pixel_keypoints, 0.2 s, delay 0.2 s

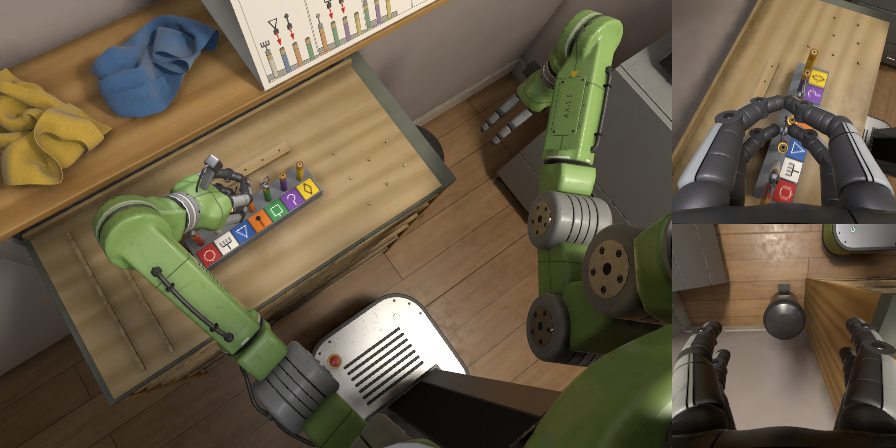R 400 -237 953, -8 27 96, -82 53 -22, 126, tips 18 -74 147, 18 74 147, -18 74 147, -18 -74 147. L -177 -63 768, 31 -29 90, 81 58 -9, 0, tips 18 5 146, 18 -6 146, -18 -12 147, -18 12 147. Base. Camera 894, 8 -27 -96

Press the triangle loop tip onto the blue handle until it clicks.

R707293500 L359473499405454499395442500t500493497i500511495m500514494r500486494 B500500500
